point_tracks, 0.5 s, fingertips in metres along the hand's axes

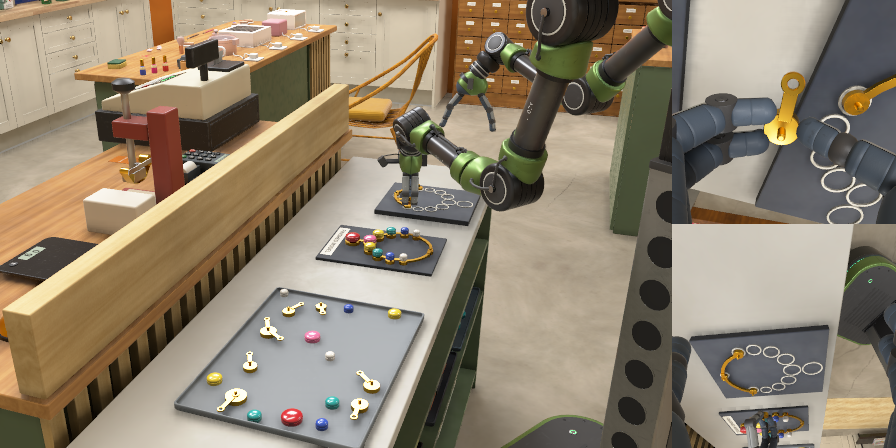R 391 -296 2173, -8 98 17, 95 13 -30, 126, tips 0 -75 146, 12 74 147, -12 74 147. L 193 -57 1925, 1 93 38, 7 -38 92, 14, tips 0 16 130, 12 -13 131, -12 -16 131. Base. Camera 1608, 0 -91 -41
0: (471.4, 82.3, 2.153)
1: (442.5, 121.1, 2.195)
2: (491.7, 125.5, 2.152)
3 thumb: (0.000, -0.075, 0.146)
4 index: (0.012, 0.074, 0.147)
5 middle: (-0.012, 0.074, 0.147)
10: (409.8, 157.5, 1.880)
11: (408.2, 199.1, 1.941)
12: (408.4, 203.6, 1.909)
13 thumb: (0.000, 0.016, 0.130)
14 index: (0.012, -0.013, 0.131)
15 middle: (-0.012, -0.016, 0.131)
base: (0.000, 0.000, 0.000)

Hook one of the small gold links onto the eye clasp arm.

0: (471.4, 82.2, 2.153)
1: (442.5, 121.2, 2.195)
2: (491.7, 125.5, 2.152)
10: (421.0, 146.1, 1.966)
11: (419.2, 187.0, 2.021)
12: (419.3, 189.4, 2.003)
13 thumb: (0.000, 0.013, 0.128)
14 index: (0.012, -0.012, 0.130)
15 middle: (-0.012, -0.011, 0.128)
base: (0.000, 0.000, 0.001)
